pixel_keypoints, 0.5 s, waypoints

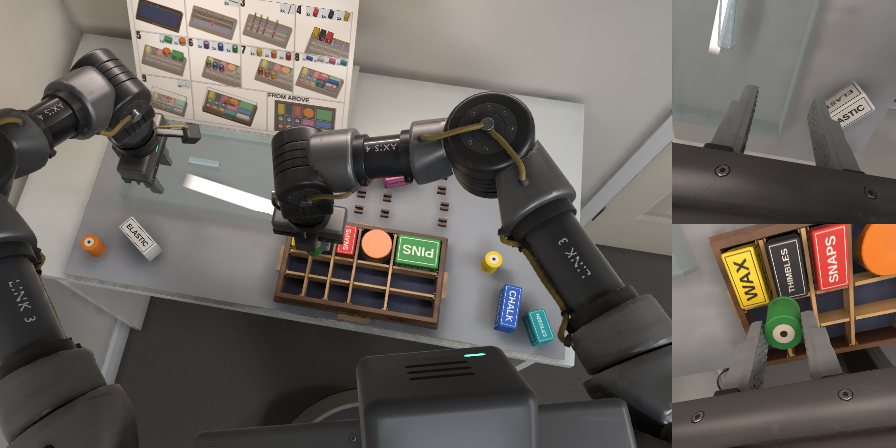R -39 29 1058, 2 36 93, 99 15 -8, 30. L -306 -87 1086, 1 36 93, -17 92 -35, 44. Base. Camera 1113, -1 -35 -93

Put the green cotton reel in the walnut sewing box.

R452506511445540510471546511 L304375499320449500330400499 B500500500
